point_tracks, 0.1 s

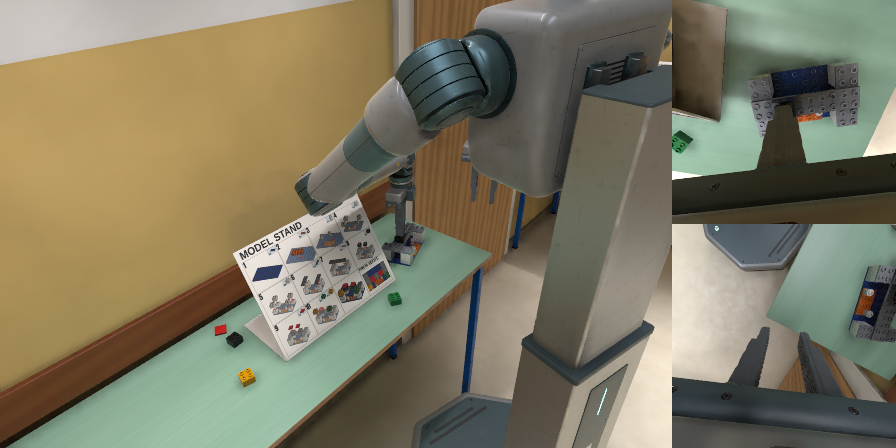R 433 -78 1300, 8 85 52, -89 -17 41, 39. L 204 23 1394, 8 85 52, 44 -50 75, 0. Base. Camera 853, -8 -85 -52
0: (485.7, 158.9, 1.237)
1: (492.3, 198.0, 1.288)
2: (471.5, 195.1, 1.312)
10: (399.3, 196.9, 1.332)
11: (400.5, 228.8, 1.402)
12: (398.4, 232.0, 1.387)
base: (0.000, 0.000, 0.000)

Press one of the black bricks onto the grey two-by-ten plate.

0: (485.3, 158.9, 1.239)
1: (491.8, 198.0, 1.289)
2: (471.2, 195.1, 1.314)
10: (399.2, 197.8, 1.333)
11: (400.4, 229.5, 1.403)
12: (398.3, 232.9, 1.388)
base: (0.000, 0.000, -0.001)
